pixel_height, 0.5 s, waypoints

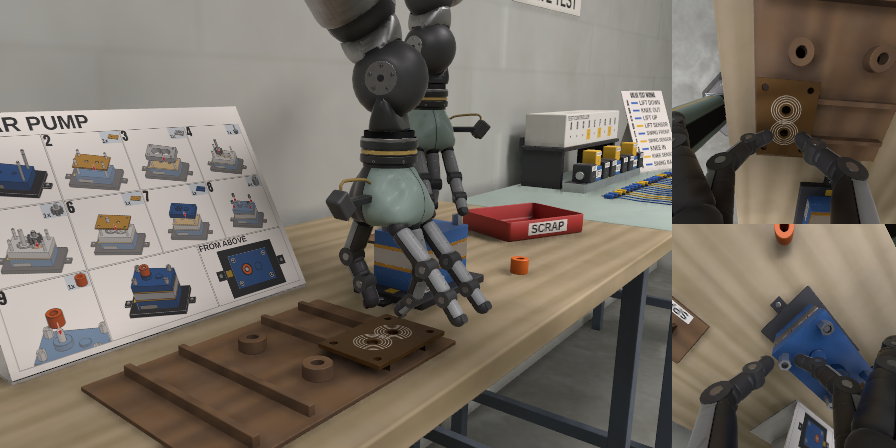R 136 171 924, -1 100 0, 17 0 -99, 22, tips 0 -20 144, 23 103 129, 0 19 146, -23 100 132. L 54 220 629, -1 100 0, -74 0 67, 23, tips 0 21 145, 23 -103 129, 0 -20 146, -23 -103 129. Base. Camera 287, 0 21 98, 100 1 0

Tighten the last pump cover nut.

R422203117501374500501t500501500i500500500m500500500r500503498 L385297066500500500499t500500500i500500500m500500500r500500500
